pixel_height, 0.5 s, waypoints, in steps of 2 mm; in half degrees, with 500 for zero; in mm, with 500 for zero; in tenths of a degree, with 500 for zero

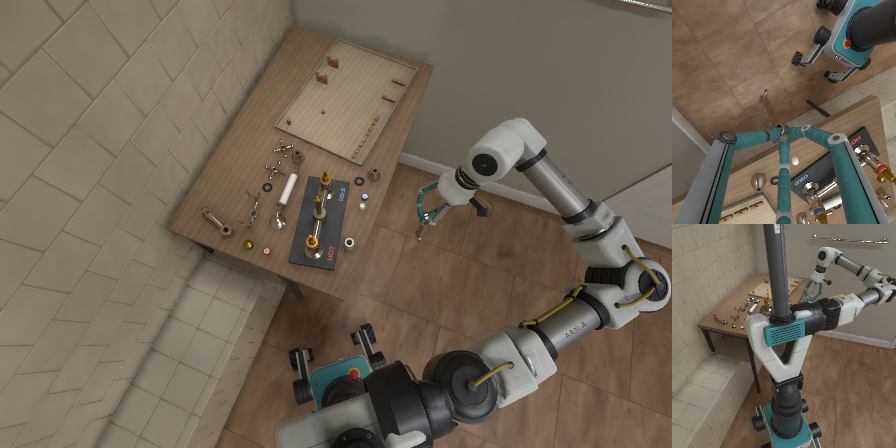R 235 788 324, -21 98 -3, -96 -21 -20, 0, tips 0 -4 199, 4 3 200, -4 3 200. Base. Camera 1687, 0 93 36, 100 0 0

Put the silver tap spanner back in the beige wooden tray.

R427208473500500500515t500514495i482489491m517490492 B500500500
